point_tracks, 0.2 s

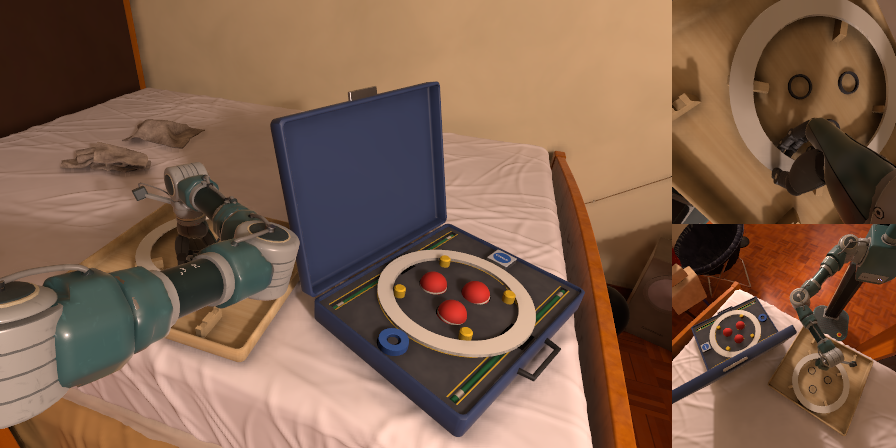R -325 123 948, -7 98 -17, 2 17 98, 18, tips 15 30 124, 24 62 126, 6 63 125, -10 40 66, -21 39 60. Base. Camera 648, 4 -85 -53
0: (191.8, 225.2, 0.968)
1: (181.8, 279.4, 0.929)
2: (188.1, 280.2, 0.966)
3: (0.015, 0.030, 0.124)
4: (0.024, 0.062, 0.126)
5: (0.006, 0.063, 0.125)
6: (-0.010, 0.040, 0.066)
7: (-0.021, 0.039, 0.060)
base: (0.000, 0.000, 0.000)

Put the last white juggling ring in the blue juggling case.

0: (191.8, 225.1, 0.968)
1: (182.5, 279.4, 0.933)
2: (187.3, 280.0, 0.962)
3: (0.015, 0.034, 0.124)
4: (0.024, 0.056, 0.126)
5: (0.006, 0.058, 0.125)
6: (-0.011, 0.040, 0.066)
7: (-0.021, 0.039, 0.059)
